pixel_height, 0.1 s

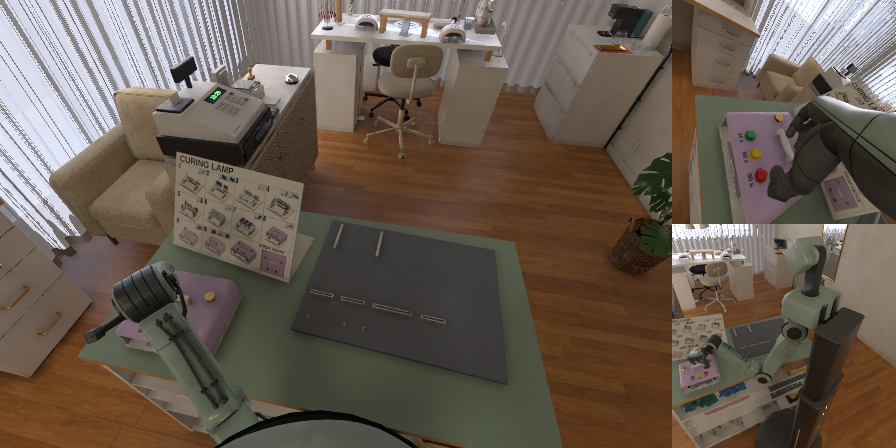R -388 663 378, -3 100 5, -55 -6 83, 36, tips 20 18 137, 20 94 138, 8 52 89, -13 48 80. Base. Camera 816, 0 72 70, 100 0 0

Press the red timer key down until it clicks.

R152303193500500500513t501489511i499509511m500500499r500500499 B500500500
